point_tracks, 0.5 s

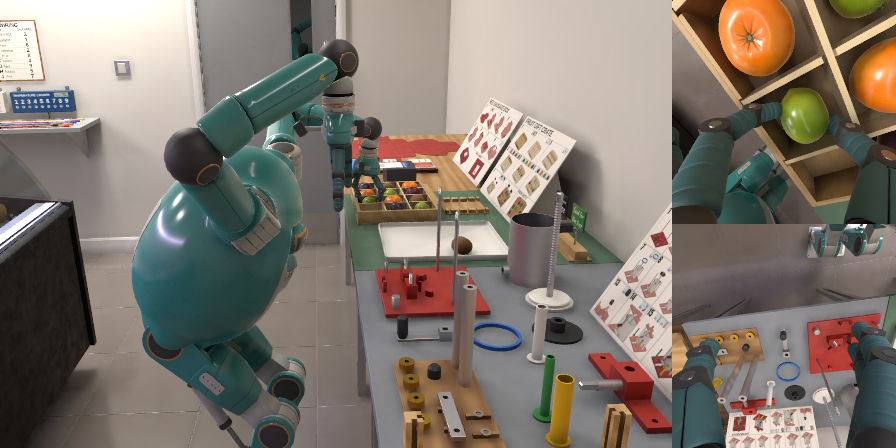R 8 -61 1144, 2 94 33, 5 -33 94, 126, tips 0 -75 146, 12 74 147, -12 74 147. L 89 -77 1989, -7 93 37, 86 25 -44, 89, tips 0 51 145, 12 -9 143, -12 -103 128. Base. Camera 629, -2 -94 -33
0: (338.2, 125.5, 1.104)
1: (337.4, 201.7, 1.075)
2: (341.2, 179.5, 1.213)
3: (0.000, -0.075, 0.146)
4: (0.012, 0.074, 0.147)
5: (-0.012, 0.074, 0.147)
10: (366.0, 163.3, 1.944)
11: (377.7, 203.0, 1.965)
12: (347.7, 195.2, 2.012)
13: (0.000, 0.051, 0.145)
14: (0.012, -0.009, 0.143)
15: (-0.012, -0.103, 0.128)
base: (0.000, 0.000, 0.000)

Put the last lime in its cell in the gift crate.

0: (338.2, 125.5, 1.104)
1: (337.5, 201.7, 1.075)
2: (341.2, 179.5, 1.213)
10: (366.0, 163.3, 1.944)
11: (379.9, 203.5, 1.961)
12: (345.7, 194.7, 2.016)
13: (0.000, 0.060, 0.145)
14: (0.012, -0.020, 0.143)
